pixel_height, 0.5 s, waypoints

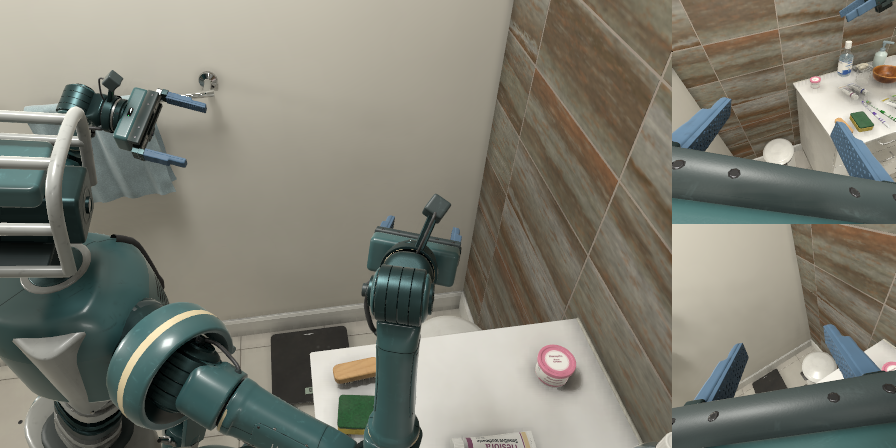R 90 574 543, 23 43 87, 96 5 -27, 84. L -305 579 818, 95 26 -14, -23 35 -91, 110. Camera 1002, -4 71 70, 100 6 0

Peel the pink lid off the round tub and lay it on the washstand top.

R488303264481558509500 L189133423
